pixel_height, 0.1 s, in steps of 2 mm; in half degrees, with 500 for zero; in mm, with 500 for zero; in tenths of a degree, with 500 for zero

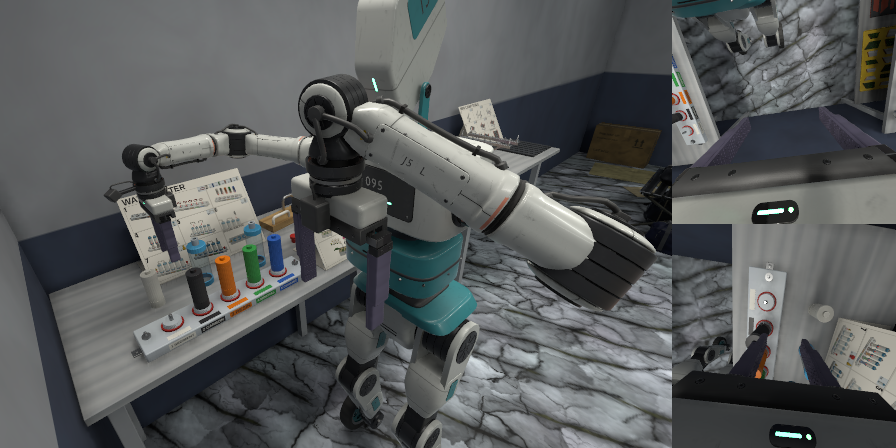R -458 506 795, 1 100 0, -66 1 75, 62. L -4 330 398, 0 100 0, 67 0 -74, 128. Base. Camera 1516, -1 48 88, 100 2 0

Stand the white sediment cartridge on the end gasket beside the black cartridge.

R158249503500500501500 L338292593 B500500500
